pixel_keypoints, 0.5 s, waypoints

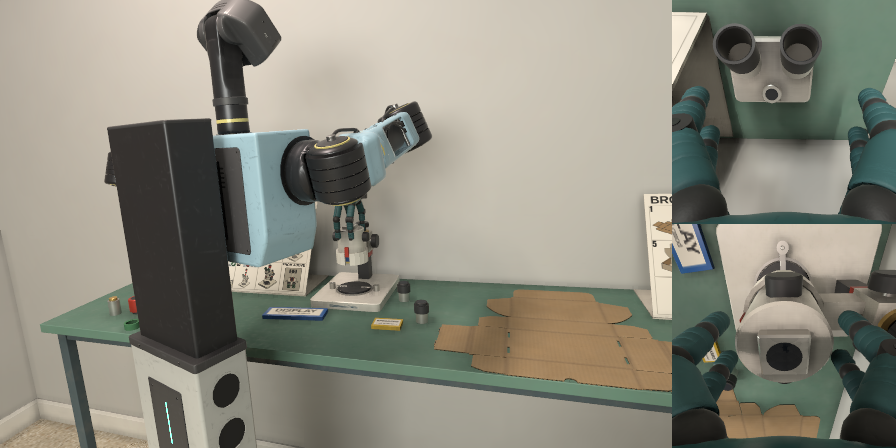R 41 19 1320, 7 97 21, 34 -22 91, 84, tips 19 -50 131, 19 50 131, -19 51 131, -19 -50 131. L -553 79 1613, 7 98 20, -94 0 35, 112, tips 18 66 131, 19 -66 131, -19 -66 131, -19 67 131. Base. Camera 1262, -7 -98 -20

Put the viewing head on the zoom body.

R510411488507482491518471486i500500500m500500500r500499500 L333482500t500499500i500500500m500501500r500499500 B500500500
